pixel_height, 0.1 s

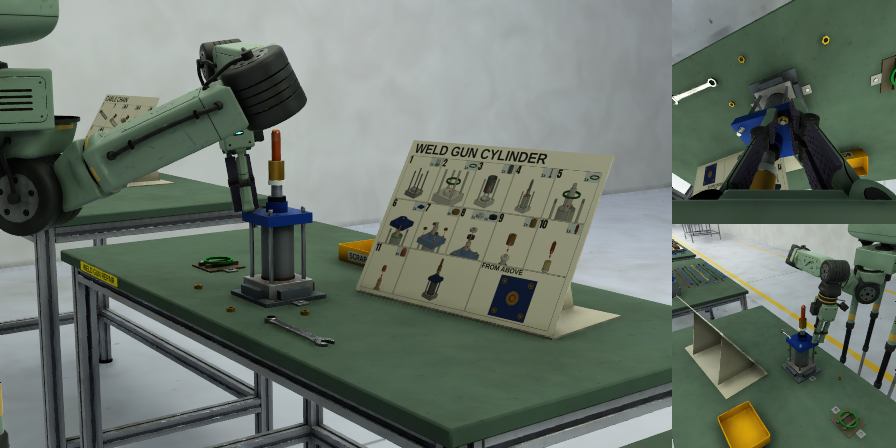R -158 239 1665, 14 99 -2, -23 6 97, 16. Base. Camera 408, 0 17 99, 100 0 0

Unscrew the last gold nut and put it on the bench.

R245200169500500500494 B500500500
